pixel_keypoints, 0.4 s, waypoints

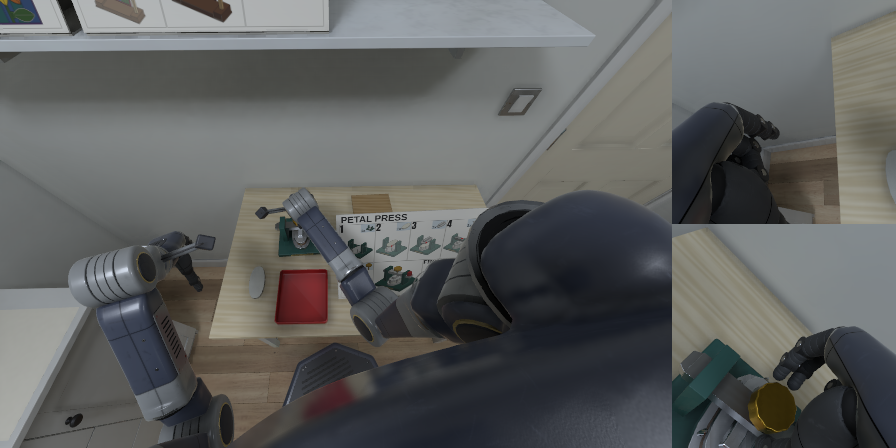R -124 -20 805, 0 55 83, -21 -82 54, 48, tips 15 15 124, 24 79 126, 6 79 125, -10 41 63, -21 39 59. L -326 91 546, 0 55 83, 46 74 -49, 72, tips 15 12 123, 16 -106 124, 6 -43 74, -10 -40 66, -21 -39 60. Base. Head -27 57. Camera 788, 0 -55 -84

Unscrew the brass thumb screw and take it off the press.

R457456501456499508468482493t500500500i500500500m500500500r500500502l501500500 L326519500361584500355534500t500500500i500500500m500500500r500500500l500500500 B500500500
